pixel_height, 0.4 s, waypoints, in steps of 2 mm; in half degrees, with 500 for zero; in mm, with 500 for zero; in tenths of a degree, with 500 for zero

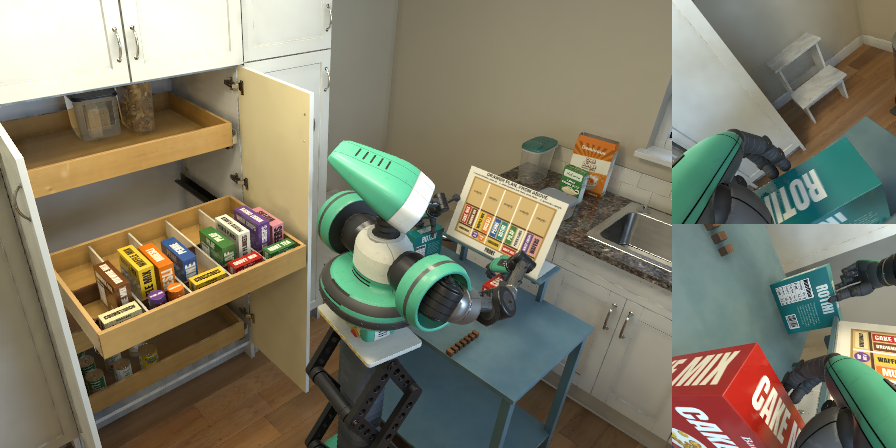R 661 1188 1657, 37 86 34, -67 -1 74, 65, tips 15 7 125, 24 87 126, 6 87 125, -10 40 66, -21 39 60. L 427 1184 1998, 12 99 7, 55 0 -84, 66, tips 15 -7 125, 23 -87 126, 6 -88 126, -10 -41 66, -21 -39 59. Base. Camera 2153, 2 50 86, 100 -4 0

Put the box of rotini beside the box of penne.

R501279483500500500495t500503500i500497500m500496500r500500500l500500500 L425229484500500500495t500497500i500503500m500504500r500500499l500500500 B500500500
